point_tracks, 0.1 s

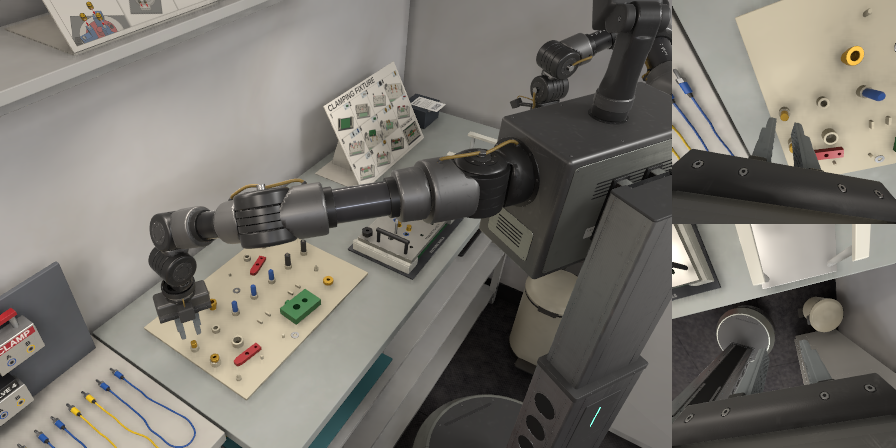R 564 -199 1577, 0 78 63, 57 -52 64, 44. L -330 240 1236, 0 77 63, 91 -27 33, 23. Base. Camera 1043, 0 -78 -63
0: (540.6, 116.6, 1.501)
1: (527.0, 158.9, 1.556)
2: (534.6, 149.2, 1.597)
10: (179.5, 292.6, 1.161)
11: (198.3, 326.3, 1.243)
12: (179.6, 332.6, 1.229)
base: (0.000, 0.000, 0.000)

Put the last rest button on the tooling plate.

0: (540.7, 116.6, 1.501)
1: (527.1, 158.9, 1.556)
2: (534.7, 149.2, 1.597)
10: (181.1, 297.5, 1.170)
11: (199.7, 330.7, 1.253)
12: (181.1, 337.0, 1.239)
